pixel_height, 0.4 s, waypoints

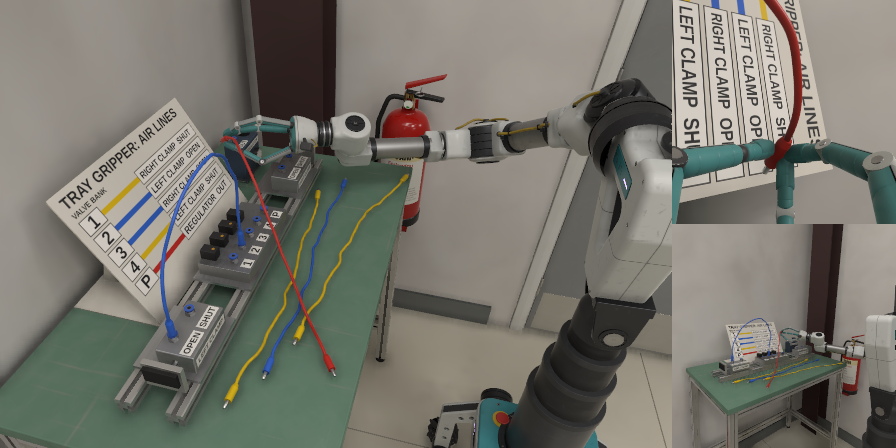R -239 541 1002, -98 -5 -18, -7 -78 62, 5, tips 0 -15 198, 5 4 197, -4 3 197. Camera 740, 1 62 78, 100 -1 0

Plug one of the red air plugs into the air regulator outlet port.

R230126190448547505528t500534485i484473487m512474488
